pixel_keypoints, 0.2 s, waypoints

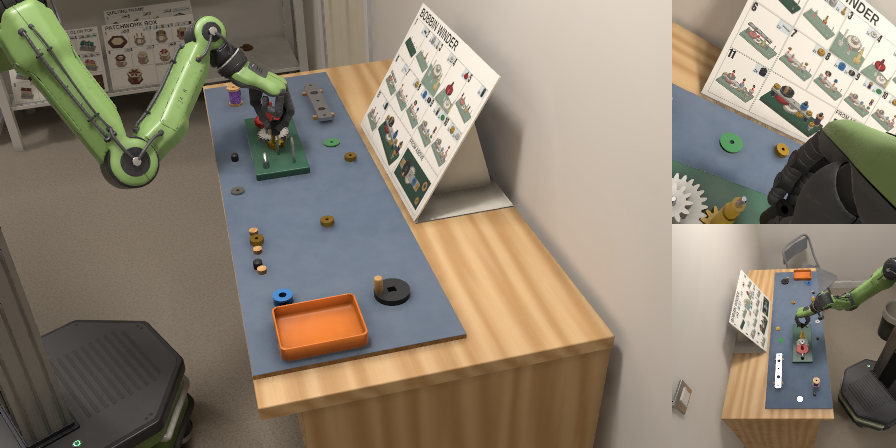R -127 -207 1557, 9 84 54, 99 -4 -10, 8, tips 15 35 124, 24 59 125, 7 59 126, -10 43 56. Base. Camera 780, -6 -83 -55

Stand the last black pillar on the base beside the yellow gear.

R430269503433352502443351503t501515495i498493497m499492497r500500500 B500500500
